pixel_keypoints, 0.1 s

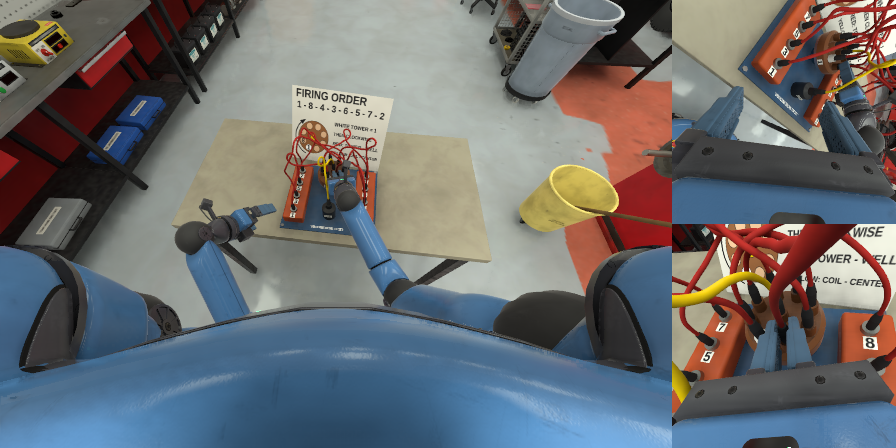R 4 -194 882, -16 -56 82, 98 -15 8, 13. L -236 -20 703, 35 -23 91, 74 -53 -42, 94. Base. Head 0 63. Camera 831, 0 -45 -89

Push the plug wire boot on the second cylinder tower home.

R506445498494426497506423499 L395504498436474498414503498 B500500500
